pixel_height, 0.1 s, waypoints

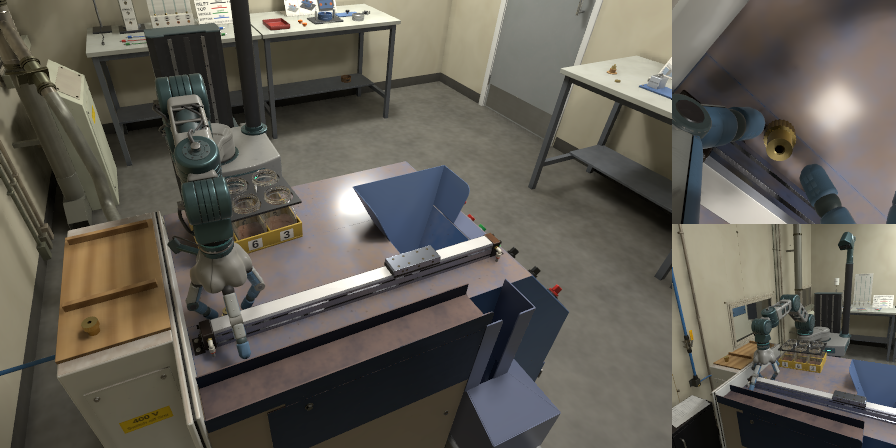R -205 667 577, 0 100 0, 91 0 41, 44, tips 0 -32 157, 124 0 138, 0 31 157, -124 0 138. Base. Camera 696, 1 62 79, 100 -1 0

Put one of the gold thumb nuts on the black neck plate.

R229307028500500500492t500504501i501500500m500496501r500500500 B500500500
